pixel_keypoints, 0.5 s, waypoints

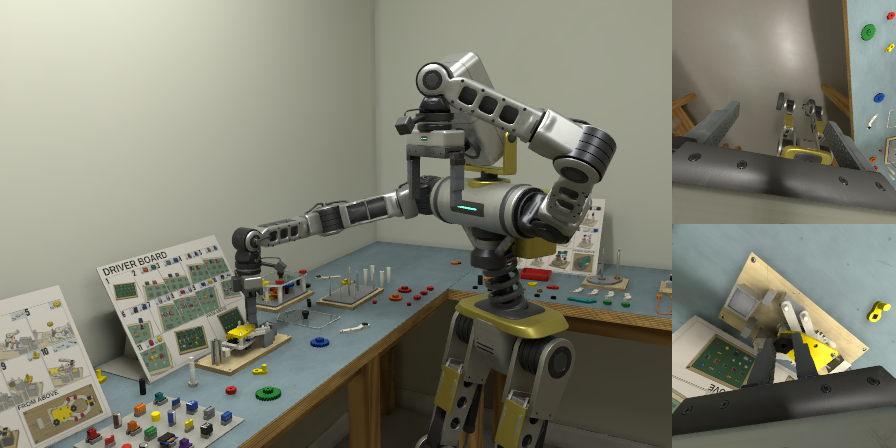R -223 245 1625, 3 98 19, 33 17 -93, 23. L 182 -52 1139, 2 98 19, -50 -15 85, 110. Base. Camera 629, -2 -98 -19

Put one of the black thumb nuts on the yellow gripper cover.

R413573501415637495416641507 L597359500 B500500500
